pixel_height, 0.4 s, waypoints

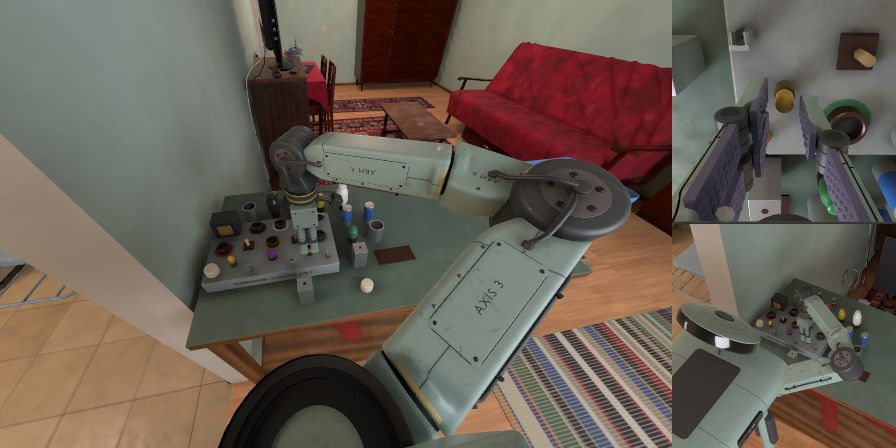R -70 435 365, 0 100 0, -19 0 98, 22. Base. Camera 529, 0 71 70, 100 0 0

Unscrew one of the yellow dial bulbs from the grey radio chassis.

R308245078500500500500 B500500500
